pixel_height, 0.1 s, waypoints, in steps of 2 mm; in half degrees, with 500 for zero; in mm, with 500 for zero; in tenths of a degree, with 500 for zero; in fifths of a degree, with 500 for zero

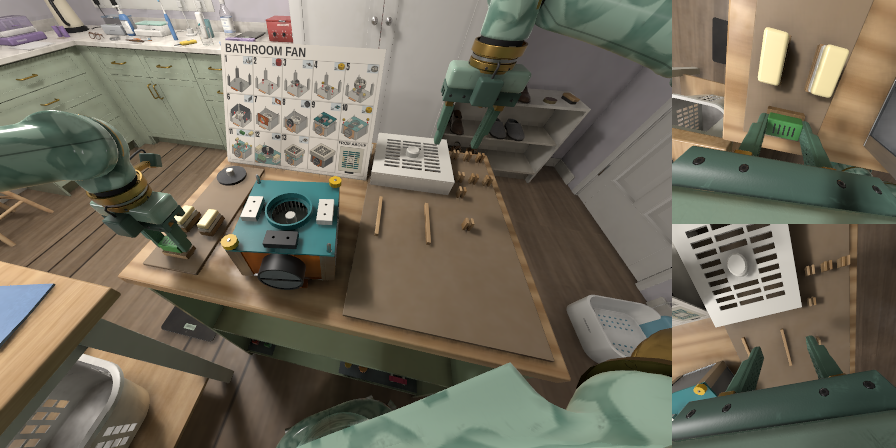R 238 229 409, 0 100 0, 98 0 -21, 60. L -323 363 256, -1 100 0, 98 1 -19, 43. Base. Head -17 50. Camera 1263, 0 77 64, 100 0 0

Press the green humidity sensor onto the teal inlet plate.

R457138517500502500500 L170241452500500500490 B500500500
